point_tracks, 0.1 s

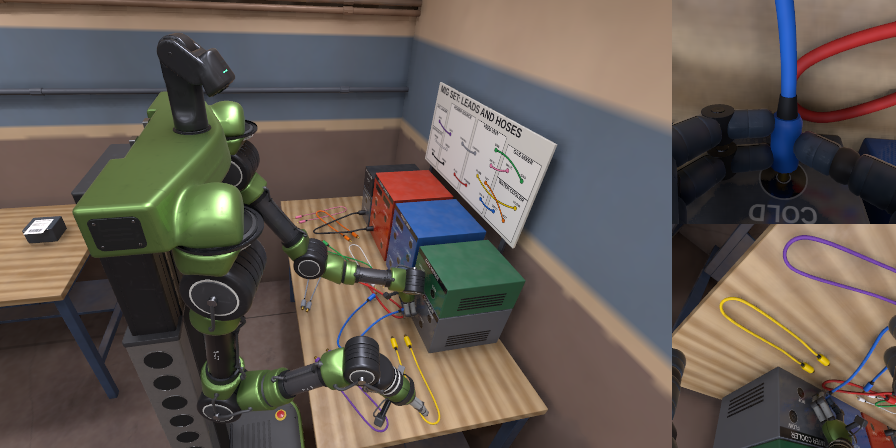R 145 427 875, 13 58 80, -89 -29 35, 126, tips 0 -75 145, 12 74 147, -12 74 147. L 263 330 1350, 10 81 58, -19 -56 81, 10, tips 0 14 127, 12 -13 130, -12 -12 131. Base. Camera 1061, 4 -83 -56
0: (394.0, 386.2, 0.778)
1: (422.9, 410.4, 0.849)
2: (366.5, 383.2, 0.901)
3: (0.000, -0.075, 0.145)
4: (0.012, 0.074, 0.147)
5: (-0.012, 0.074, 0.147)
10: (404.6, 287.8, 1.280)
11: (402.9, 307.0, 1.362)
12: (405.7, 312.9, 1.338)
13: (0.000, 0.014, 0.127)
14: (0.012, -0.013, 0.130)
15: (-0.012, -0.012, 0.131)
base: (0.000, 0.000, 0.000)

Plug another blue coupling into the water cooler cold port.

0: (394.2, 386.2, 0.778)
1: (423.1, 410.5, 0.849)
2: (366.7, 383.2, 0.901)
3: (0.000, -0.075, 0.146)
10: (405.5, 287.4, 1.280)
11: (404.7, 307.6, 1.358)
12: (406.6, 311.6, 1.342)
13: (0.000, 0.005, 0.121)
14: (0.012, -0.004, 0.126)
15: (-0.012, -0.005, 0.127)
